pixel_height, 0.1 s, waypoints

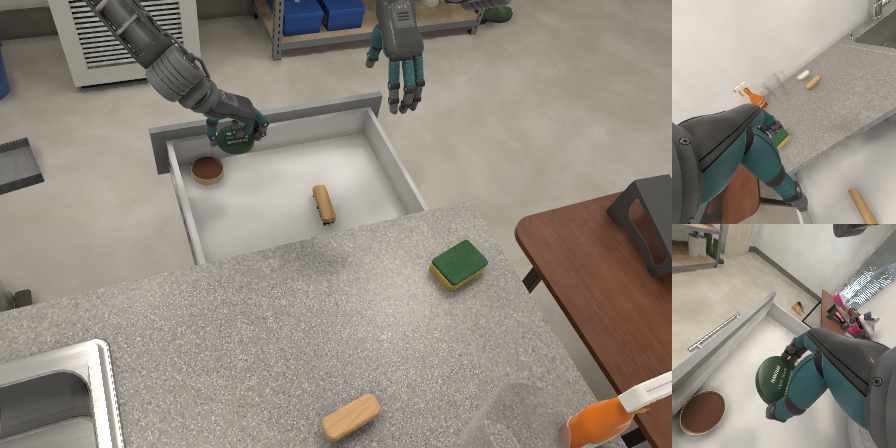R -107 833 826, 0 100 2, 93 -1 36, 74, tips 14 4 124, 24 93 126, 7 93 125, -10 43 55. L 157 598 749, 0 100 0, -35 0 94, 96, tips 15 12 123, 21 -106 124, 4 -106 125, -13 -107 122. Base. Camera 1017, 10 80 59, 99 -12 0

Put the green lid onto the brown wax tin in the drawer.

R223134172498498500486t500514500i499493500m500492500r500500500 L383083419 B501500500
